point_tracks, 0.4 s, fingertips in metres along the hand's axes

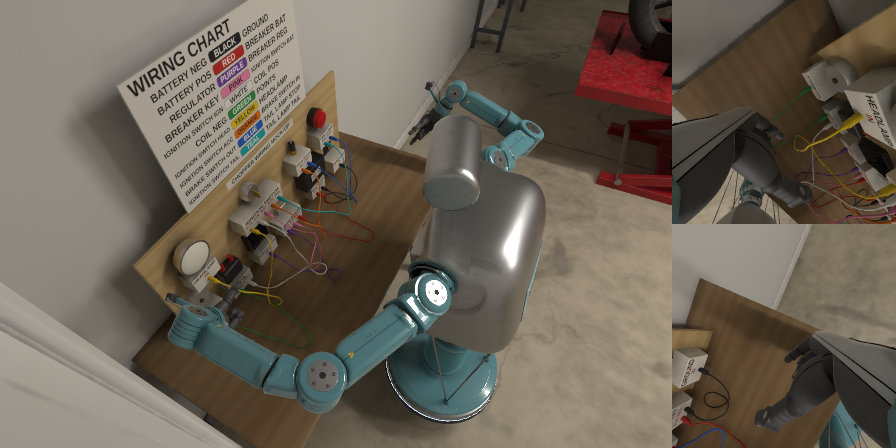R 289 -329 1470, -75 66 6, 22 16 96, 56, tips 16 -1 124, 15 97 125, 7 43 74. L -247 196 987, 34 -48 81, 8 -84 -53, 56, tips 16 1 124, 15 -97 125, 6 -43 74. Base. Camera 1927, -6 -62 -78
0: (435.2, 115.0, 1.463)
1: (410.8, 132.4, 1.433)
2: (411.4, 140.1, 1.507)
3 thumb: (0.016, -0.001, 0.124)
4 index: (0.015, 0.097, 0.125)
5 middle: (0.007, 0.043, 0.074)
10: (210.0, 333.0, 0.890)
11: (237.4, 288.5, 0.967)
12: (238.8, 310.6, 1.008)
13 thumb: (0.016, 0.001, 0.124)
14 index: (0.015, -0.097, 0.125)
15 middle: (0.006, -0.043, 0.074)
base: (0.000, 0.000, 0.000)

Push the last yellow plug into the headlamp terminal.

0: (435.3, 115.0, 1.463)
1: (410.7, 131.7, 1.426)
2: (411.5, 140.8, 1.514)
3 thumb: (0.016, -0.012, 0.123)
4 index: (0.015, 0.106, 0.124)
10: (230.5, 338.5, 0.859)
11: (263.0, 293.5, 0.934)
12: (259.3, 319.8, 0.981)
13 thumb: (0.016, 0.012, 0.123)
14 index: (0.015, -0.106, 0.124)
15 middle: (0.006, -0.043, 0.075)
